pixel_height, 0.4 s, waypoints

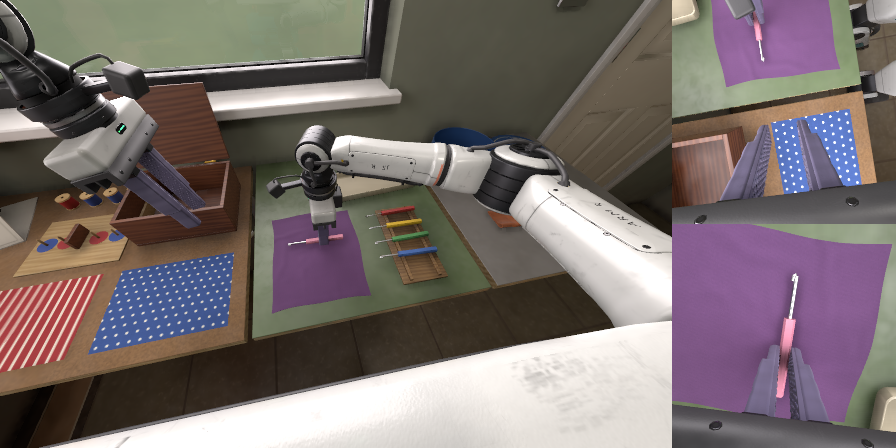R -33 480 332, 0 100 0, -17 0 99, 12. L -251 295 258, 20 98 4, 17 1 -99, 32. Base. Head -10 52. Camera 496, 0 79 62, 100 0 0

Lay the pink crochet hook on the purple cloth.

R322236016501500500515 L192210202 E500500
